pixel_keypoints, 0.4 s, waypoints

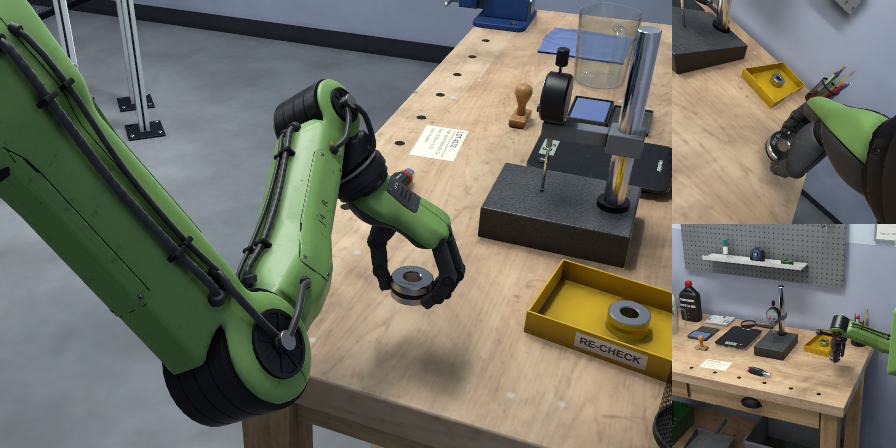R 85 66 895, 0 85 53, 98 12 -18, 40, tips 15 19 124, 22 76 126, 4 73 125, -12 68 122. Camera 605, 0 -85 -52

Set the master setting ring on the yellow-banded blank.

R728438508693568511732585502t502525494i499485497m501492498r500500500
